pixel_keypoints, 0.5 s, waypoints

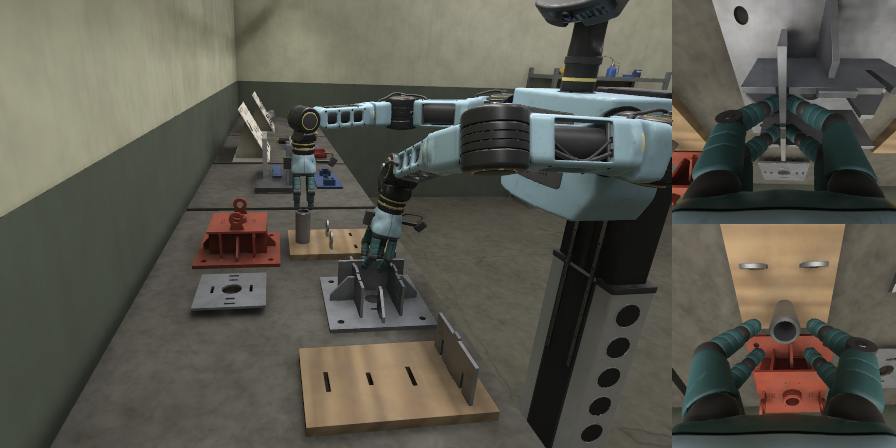R -90 -63 1189, -3 94 35, 12 35 -93, 46, tips 19 -31 131, 19 31 131, -19 31 131, -19 -31 131. L 82 91 974, -25 91 34, 11 37 -92, 0, tips 19 7 130, 19 -8 131, -19 -8 130, -19 7 130. Base. Camera 498, 3 -94 -35

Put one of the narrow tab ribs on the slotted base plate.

R467400500466460497467469503i500500500m500500500r500500500 L550490501536565498534557505t500502500i500498500m500498500r500502500 B500500500
